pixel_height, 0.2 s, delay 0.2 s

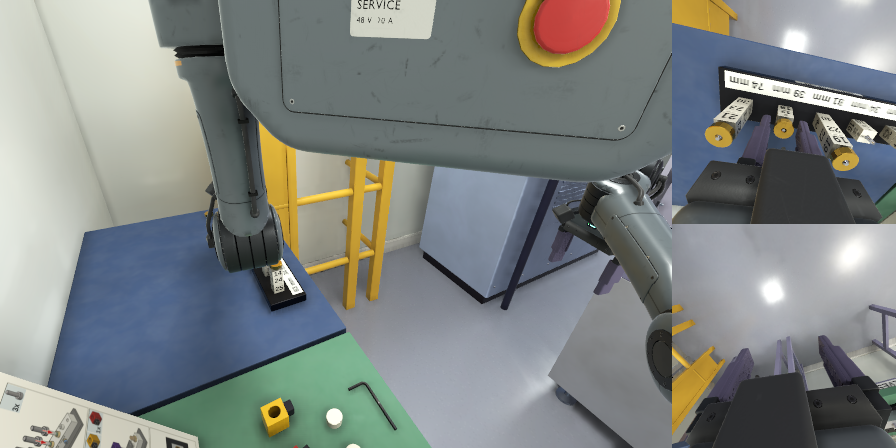R 498 390 518, 0 100 0, 27 0 -96, 94. L -214 457 765, 0 100 0, 48 0 -88, 38. Base. Camera 538, 2 50 87, 100 -3 0

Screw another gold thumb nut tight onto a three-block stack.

L251226081500400500500 B500500500
